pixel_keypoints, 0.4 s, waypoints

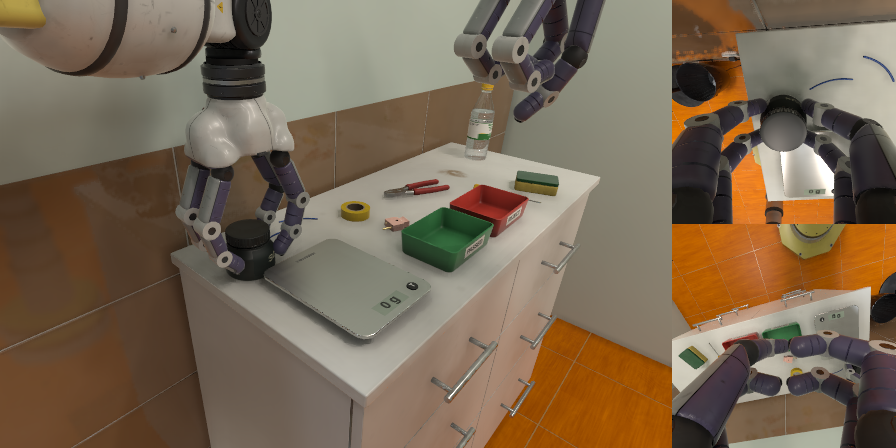R 258 -163 582, -2 89 46, -84 23 -49, 0, tips 0 -2 234, 29 20 175, -29 17 173, -29 -17 173. L -141 32 690, -1 89 46, 73 -30 61, 55, tips 30 40 234, 29 -41 234, -29 -42 234, -29 39 234. Camera 1217, 2 -89 -46

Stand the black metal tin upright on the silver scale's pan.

R707176500t500501500i500499498m500500500r500500499 L406403484428501479396518492t500485496i500521494m500522494r500481495
